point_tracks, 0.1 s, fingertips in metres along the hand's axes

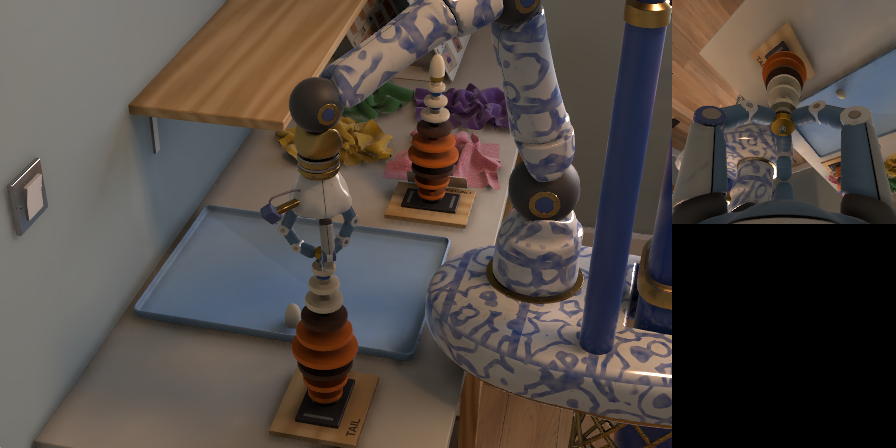R -20 51 1586, 3 84 54, -18 -52 83, 21, tips 0 -19 132, 15 9 132, -16 9 132. Base. Camera 1184, -1 -84 -54
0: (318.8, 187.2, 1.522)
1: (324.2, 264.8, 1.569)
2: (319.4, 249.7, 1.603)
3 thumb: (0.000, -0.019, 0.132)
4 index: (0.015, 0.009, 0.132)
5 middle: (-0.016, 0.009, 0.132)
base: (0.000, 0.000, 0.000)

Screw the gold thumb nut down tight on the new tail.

0: (319.4, 187.2, 1.521)
1: (322.9, 261.8, 1.575)
2: (320.8, 252.1, 1.596)
3 thumb: (0.000, -0.016, 0.130)
4 index: (0.010, 0.006, 0.129)
5 middle: (-0.011, 0.006, 0.129)
